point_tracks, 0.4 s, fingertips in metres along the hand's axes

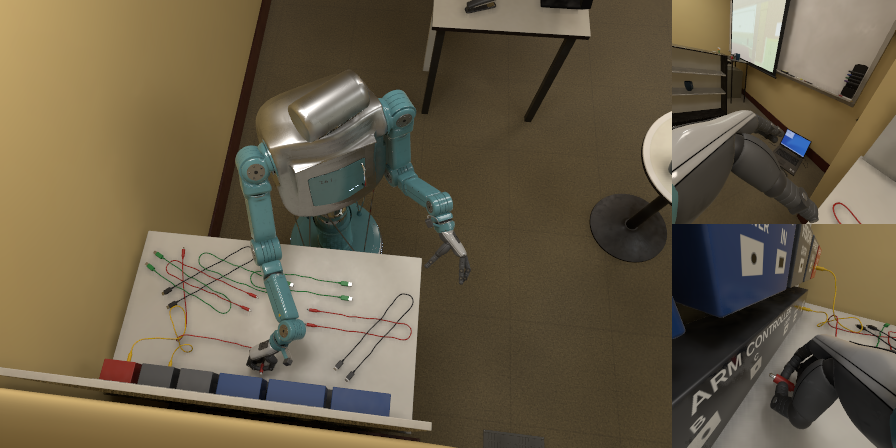R -248 490 1714, -2 80 60, -99 -8 7, 0, tips 17 37 106, 19 56 108, 7 46 62. L 349 157 1638, -34 90 27, -89 -41 21, 96, tips 15 12 123, 21 -106 124, 4 -106 125. Base. Camera 1781, -4 -38 -92
0: (258.7, 345.4, 1.642)
1: (264.0, 369.3, 1.713)
2: (258.2, 368.7, 1.715)
3 thumb: (0.017, 0.037, 0.106)
4 index: (0.019, 0.056, 0.108)
5 middle: (0.007, 0.046, 0.062)
10: (458.9, 238.5, 1.605)
11: (426.8, 264.1, 1.650)
12: (460.6, 279.5, 1.626)
13 thumb: (0.015, 0.012, 0.123)
14 index: (0.021, -0.106, 0.124)
15 middle: (0.004, -0.106, 0.125)
base: (0.000, 0.000, 0.000)

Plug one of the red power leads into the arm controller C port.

0: (258.1, 348.6, 1.639)
1: (263.4, 372.4, 1.710)
2: (257.4, 371.6, 1.711)
3 thumb: (0.019, 0.051, 0.098)
4 index: (0.021, 0.042, 0.100)
5 middle: (0.006, 0.046, 0.062)
10: (458.9, 238.4, 1.605)
11: (426.8, 264.1, 1.650)
12: (460.5, 279.4, 1.626)
